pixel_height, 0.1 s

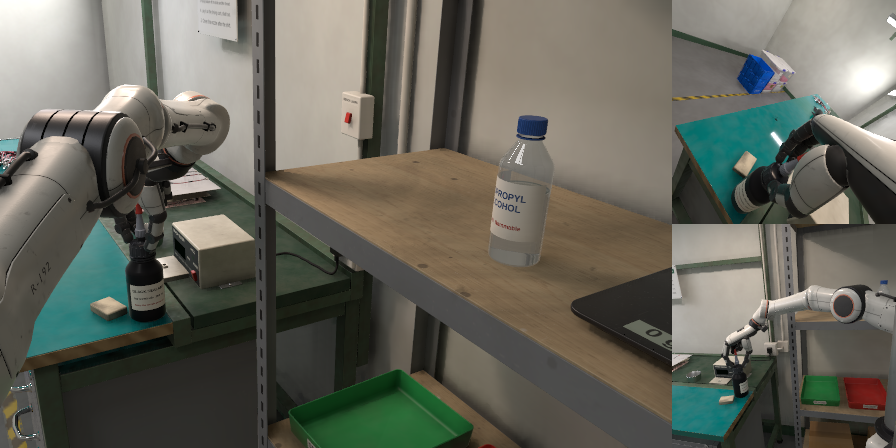R -349 457 1093, -6 99 11, -79 -11 60, 32, tips 25 41 175, 33 95 177, 8 94 178, -14 60 79, -31 59 72. Camera 625, 1 36 93, 100 -3 0

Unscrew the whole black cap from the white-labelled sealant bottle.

R143252138500493495485t499524493i498486497m501487496r500500500l501500500
